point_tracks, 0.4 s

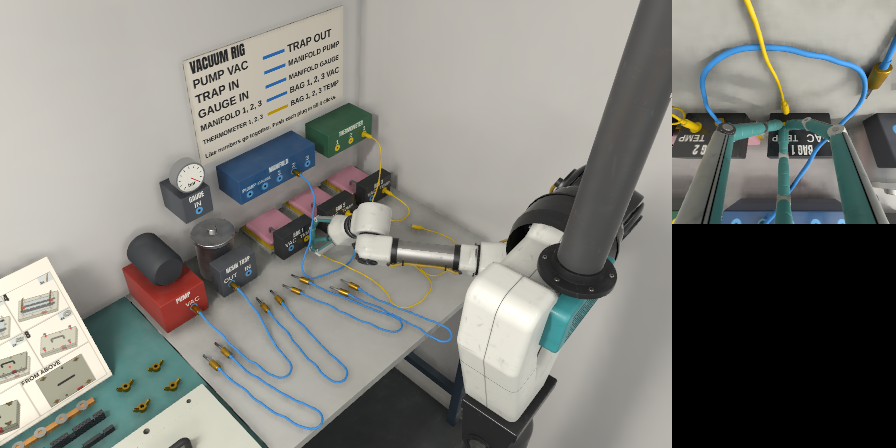R -61 43 1597, -51 18 84, -86 -5 -51, 1, tips 0 -9 199, 7 4 199, -3 1 198. Base. Camera 1101, 0 -77 -64
0: (335.2, 231.6, 1.496)
1: (316.2, 239.0, 1.602)
2: (309.4, 238.7, 1.591)
3: (0.000, -0.009, 0.199)
4: (0.007, 0.004, 0.199)
5: (-0.003, 0.001, 0.198)
base: (0.000, 0.000, 0.000)

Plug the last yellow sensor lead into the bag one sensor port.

0: (335.3, 232.1, 1.497)
1: (317.2, 239.5, 1.604)
2: (308.5, 239.2, 1.591)
3: (0.000, -0.010, 0.200)
4: (0.009, 0.005, 0.200)
5: (-0.009, 0.005, 0.200)
